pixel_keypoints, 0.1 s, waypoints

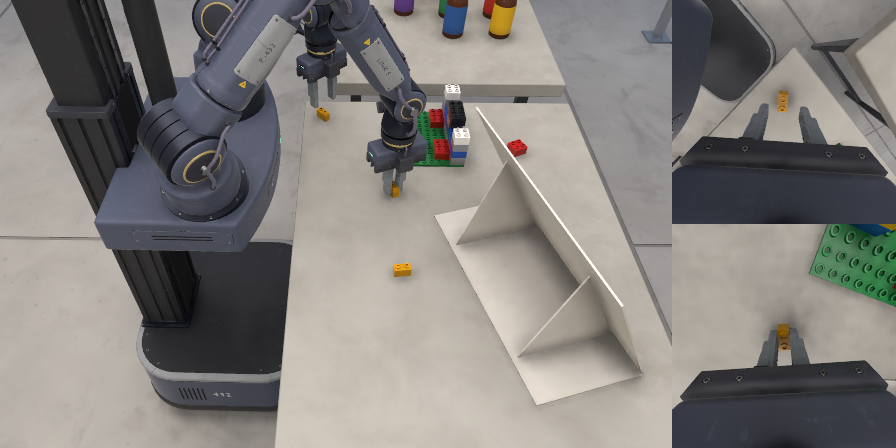R 120 -80 1188, 0 67 74, 93 -28 25, 15. L -30 -298 1330, 1 67 74, 76 -49 43, 42. Base. Camera 851, 0 -67 -75

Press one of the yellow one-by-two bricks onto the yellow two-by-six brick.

R560375499551443501560440498 L485243500496303500476318500 B500501500
